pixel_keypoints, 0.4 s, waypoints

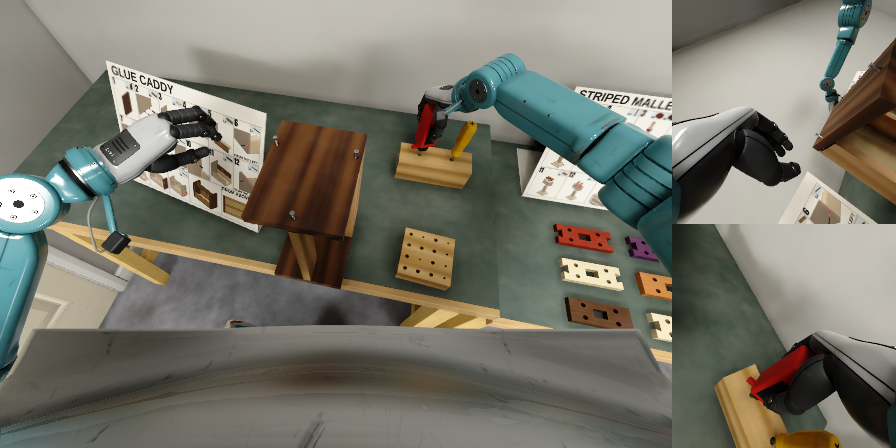R 224 -231 706, 0 47 88, -26 -85 46, 39, tips 15 18 125, 21 73 125, 4 73 126. L -204 -128 461, 42 -25 87, -62 62 48, 21, tips 15 -29 124, 21 -64 126, 4 -65 125. Base. Head 0 62. Camera 1479, 0 -47 -88

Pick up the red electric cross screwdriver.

R607290500595365506587348495t501512498i500493499m500496499 L292380499365394502377361497t500501500i500500500m500500500 B500500500
